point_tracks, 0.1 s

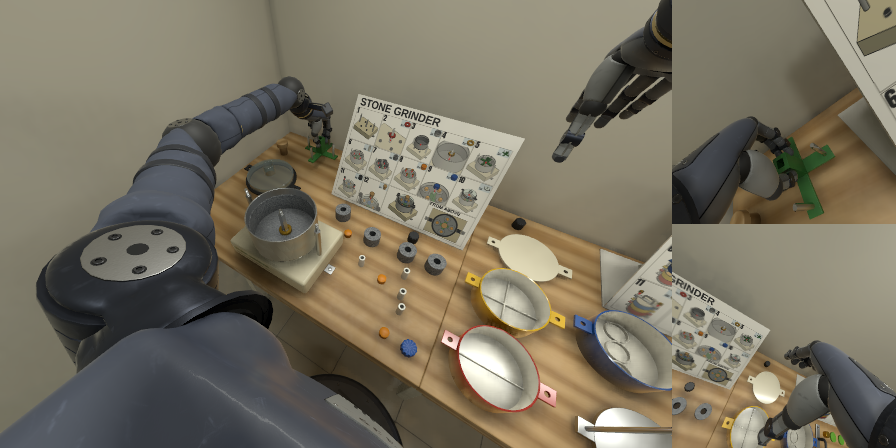R 319 -124 340, 0 62 78, 64 -60 48, 96, tips 15 -12 123, 21 106 124, 4 106 125, -13 107 122, -28 104 102. L -50 -281 850, 0 62 78, -53 67 -53, 19, tips 15 -29 124, 24 -62 125, 7 -62 125, -10 -43 56, -22 -42 51. Base. Head 40 52. Camera 586, 0 -62 -78
0: (660.7, 20.5, 0.246)
1: (561.6, 151.3, 0.313)
2: (578.5, 114.6, 0.368)
3: (0.015, -0.012, 0.123)
4: (0.021, 0.106, 0.124)
5: (0.004, 0.106, 0.125)
6: (-0.013, 0.107, 0.122)
7: (-0.028, 0.104, 0.102)
10: (318.6, 105.0, 0.756)
11: (317.1, 142.9, 0.840)
12: (323.5, 137.3, 0.860)
13: (0.015, -0.029, 0.124)
14: (0.024, -0.062, 0.125)
15: (0.007, -0.062, 0.125)
16: (-0.010, -0.043, 0.056)
17: (-0.022, -0.042, 0.051)
base: (0.000, 0.000, 0.000)
head: (0.698, 0.900)

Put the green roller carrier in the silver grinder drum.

0: (661.3, 20.6, 0.246)
1: (561.9, 151.5, 0.312)
2: (578.8, 114.7, 0.368)
10: (316.1, 98.1, 0.735)
11: (316.2, 136.6, 0.823)
12: (320.2, 133.2, 0.835)
13: (0.017, -0.050, 0.117)
14: (0.022, -0.051, 0.121)
15: (0.006, -0.052, 0.121)
16: (-0.010, -0.044, 0.056)
17: (-0.021, -0.041, 0.052)
head: (0.697, 0.900)
